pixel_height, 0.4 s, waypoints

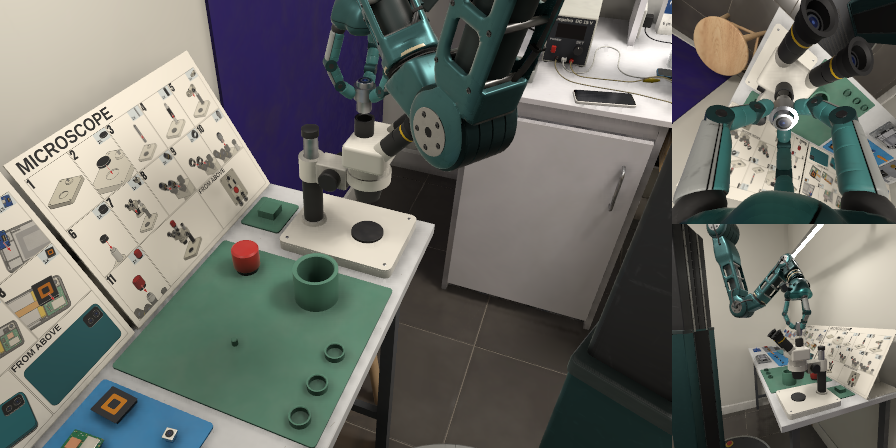R 37 382 796, -1 100 0, -30 -1 -95, 27, tips 0 -23 151, 19 11 152, -18 10 152. Base. Camera 677, -1 63 78, 100 1 0

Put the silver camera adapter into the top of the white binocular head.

R364091289501499499485t500522489i472483482m528484482 B500500500
